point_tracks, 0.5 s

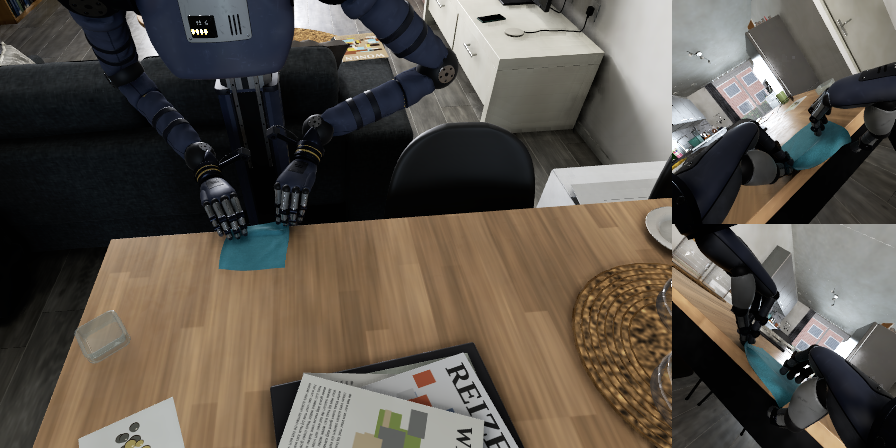R -219 15 1001, 33 94 11, 33 0 -95, 49, tips 15 15 124, 21 79 125, 4 79 125, -12 80 122, -28 81 110. L -120 -12 984, -19 94 29, 25 -24 94, 0, tips 12 -43 125, 20 -51 126, 4 -49 126, -13 -47 121, -27 -49 110. Camera 722, -3 -69 -72
0: (219.6, 179.4, 0.987)
1: (236.7, 229.5, 1.033)
2: (240.4, 229.9, 0.968)
3: (0.015, 0.015, 0.124)
4: (0.021, 0.079, 0.125)
5: (0.004, 0.079, 0.125)
6: (-0.012, 0.080, 0.122)
7: (-0.028, 0.081, 0.110)
10: (289.7, 164.9, 0.949)
11: (282.6, 216.4, 0.993)
12: (279.3, 218.4, 0.974)
13: (0.012, -0.043, 0.125)
14: (0.020, -0.051, 0.126)
15: (0.004, -0.049, 0.126)
16: (-0.013, -0.047, 0.121)
17: (-0.027, -0.049, 0.110)

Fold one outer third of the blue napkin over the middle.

0: (223.3, 177.9, 0.975)
1: (240.3, 228.6, 1.022)
2: (244.2, 229.0, 0.956)
6: (-0.012, 0.079, 0.122)
7: (-0.027, 0.081, 0.110)
10: (289.8, 164.8, 0.949)
11: (282.7, 216.3, 0.994)
12: (279.4, 218.4, 0.975)
13: (0.016, -0.064, 0.117)
14: (0.019, -0.037, 0.121)
15: (0.005, -0.043, 0.123)
17: (-0.027, -0.050, 0.110)
